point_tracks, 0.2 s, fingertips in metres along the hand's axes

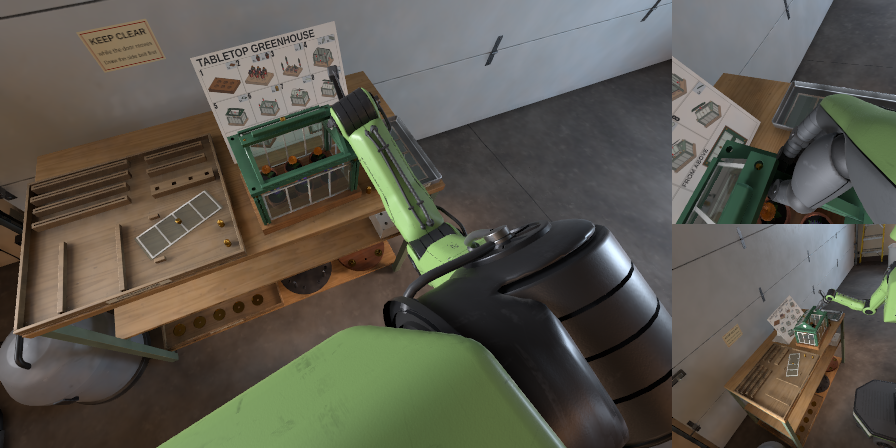R -1 -246 749, -57 -3 82, 78 -31 54, 7, tips 15 35 124, 21 55 125, 4 58 125, -13 58 121. Base. Camera 756, 0 -49 -87
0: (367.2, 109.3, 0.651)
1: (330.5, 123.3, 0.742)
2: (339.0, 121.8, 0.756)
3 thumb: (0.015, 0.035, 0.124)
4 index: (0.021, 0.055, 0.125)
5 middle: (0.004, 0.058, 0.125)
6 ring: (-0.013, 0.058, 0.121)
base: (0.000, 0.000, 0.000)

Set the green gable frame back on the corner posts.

0: (366.4, 113.8, 0.661)
1: (330.8, 126.8, 0.753)
2: (337.1, 125.8, 0.764)
3 thumb: (0.020, 0.063, 0.112)
4 index: (0.020, 0.042, 0.119)
5 middle: (0.005, 0.049, 0.121)
6 ring: (-0.012, 0.053, 0.120)
